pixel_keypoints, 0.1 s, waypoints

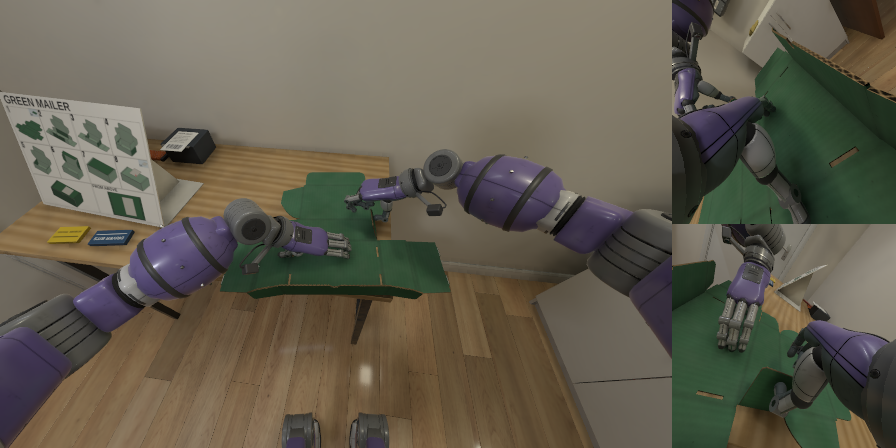R 74 -21 593, -22 56 80, -95 -32 -4, 29, tips 16 16 107, 16 77 108, 7 44 75, -10 40 66. L -54 83 581, 1 39 92, -100 2 1, 96, tips 15 37 105, 21 -130 107, 4 -130 108, -13 -131 104. Base. Head 0 52. Camera 1306, 0 -62 -79

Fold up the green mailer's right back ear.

R524446533519496526505490528t500500500i500500500m500500500r500500500 L473528515455549510499548513t502496504i502510506m500500500 B500501500 E500500
